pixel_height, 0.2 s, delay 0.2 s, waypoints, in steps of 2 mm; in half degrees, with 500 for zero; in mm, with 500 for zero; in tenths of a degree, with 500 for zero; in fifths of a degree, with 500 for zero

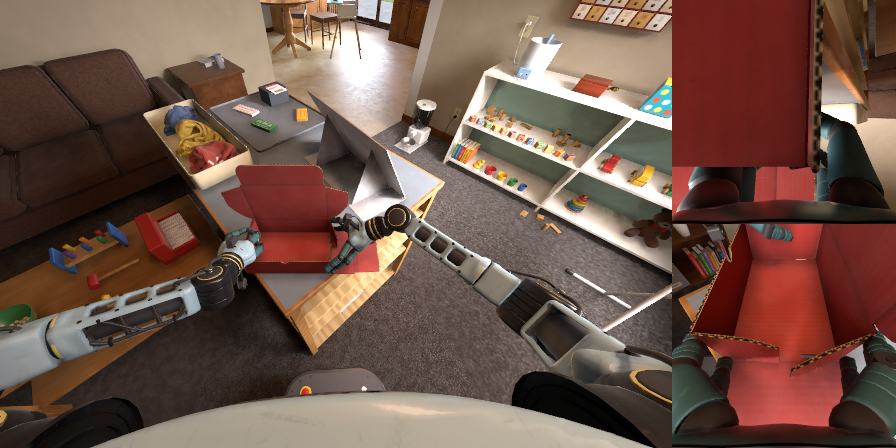R -19 566 349, -82 57 -1, -1 0 100, 112, tips 19 -83 121, 19 83 121, -19 73 127, -19 -69 129. L -247 530 361, -3 48 87, -100 2 -5, 4, tips 18 13 130, 19 -7 130, -19 0 128, -19 10 130. Base. Head -3 53. Camera 1415, 0 80 61, 100 0 0

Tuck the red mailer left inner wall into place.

R328245426500500499500t500502501i500498502m500499500r500500501 L250237439499500499496t501488495i500517491m500514493r500482491 B500500500 E505499
